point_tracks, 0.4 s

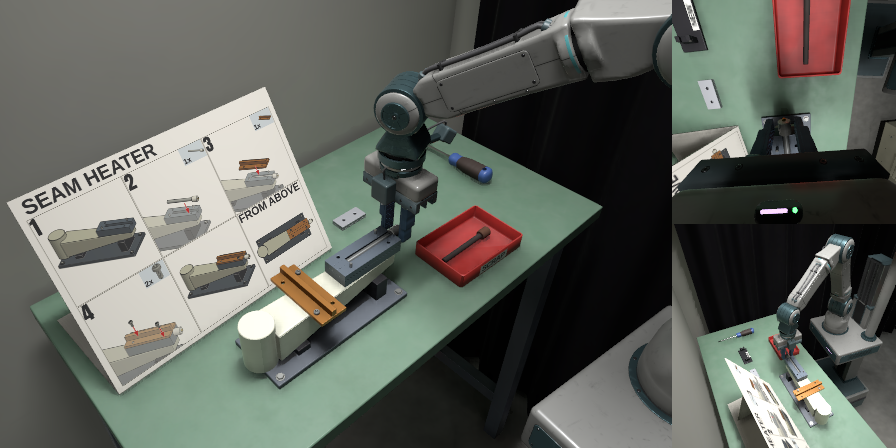R 96 6 953, 1 76 66, 66 49 -57, 28. Camera 730, -1 -76 -66
0: (399.8, 165.2, 0.874)
1: (384.3, 219.3, 0.966)
2: (406.1, 234.1, 0.939)

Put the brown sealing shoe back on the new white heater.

0: (396.3, 148.3, 0.847)
1: (378.1, 205.7, 0.939)
2: (405.6, 220.2, 0.912)
